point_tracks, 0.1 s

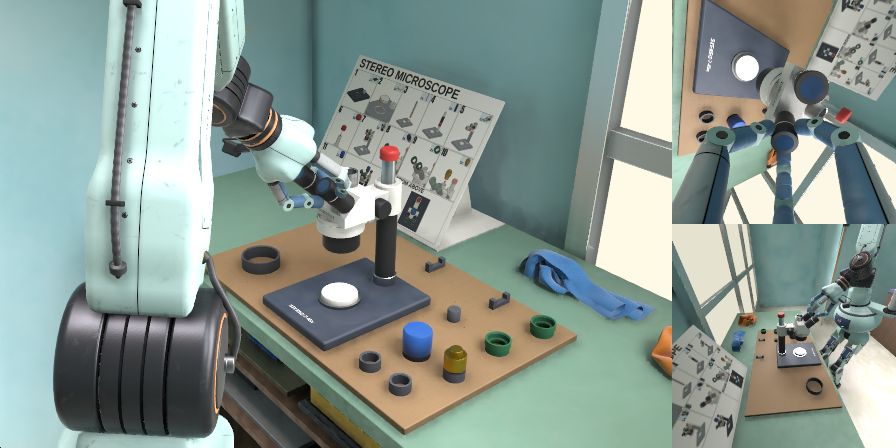R -14 -50 1120, 52 46 72, 66 -75 0, 26, tips 0 -20 146, 19 11 146, -19 11 146. Base. Camera 701, 1 -90 -44
0: (276.8, 143.5, 1.034)
1: (314.4, 200.4, 1.120)
2: (335.9, 175.9, 1.120)
3: (0.000, -0.020, 0.146)
4: (0.019, 0.011, 0.146)
5: (-0.019, 0.011, 0.146)
base: (0.000, 0.000, 0.000)

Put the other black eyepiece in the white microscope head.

0: (274.7, 141.7, 1.031)
1: (310.6, 201.0, 1.117)
2: (336.1, 171.9, 1.117)
3: (0.000, -0.026, 0.146)
4: (0.023, 0.014, 0.146)
5: (-0.024, 0.014, 0.146)
